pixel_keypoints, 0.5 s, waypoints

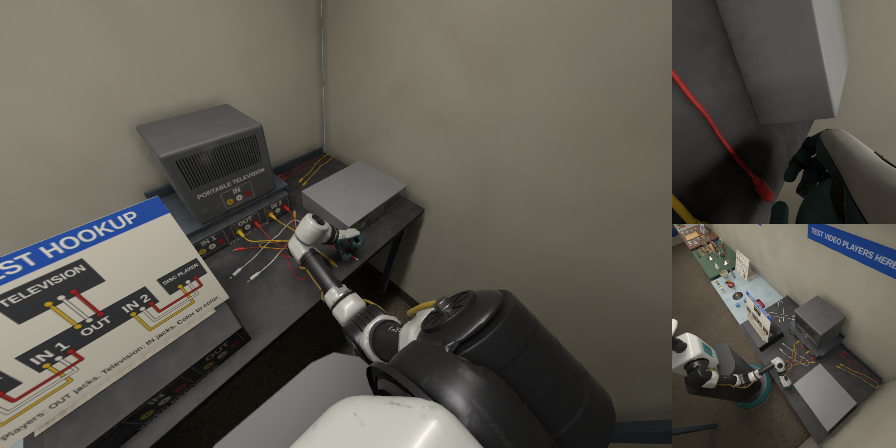R 64 107 788, 44 80 41, 55 -60 58, 11, tips 18 28 107, 17 65 108, 7 43 74, -9 40 66, -22 39 60. Base. Head -38 45. Camera 670, 1 -69 -73

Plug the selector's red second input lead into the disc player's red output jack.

R498508527510552522516540529t500500500i500500500m500500499r500500500l500500500 B500500500
